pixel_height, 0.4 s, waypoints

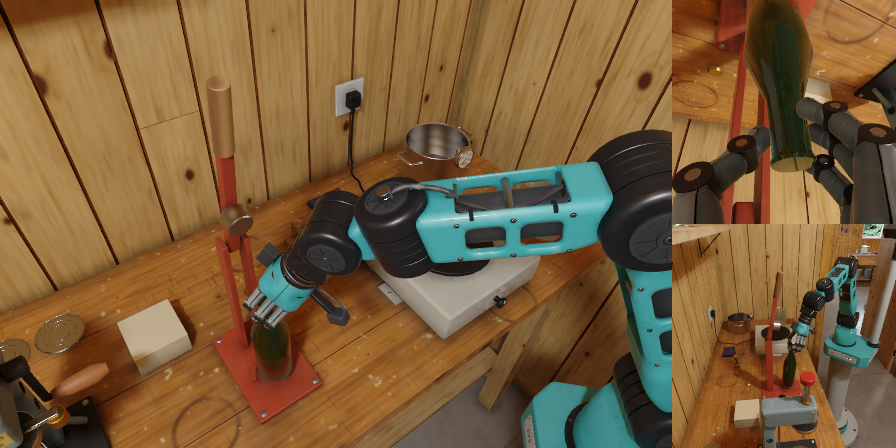R -92 573 425, -44 87 22, -46 -1 -89, 22, tips 0 -15 120, 19 15 122, 0 21 124, -19 10 121. Camera 818, 1 69 72, 100 -2 0

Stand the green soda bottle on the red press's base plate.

R266301240495500498485t500514495i500491497m500482494r500500500
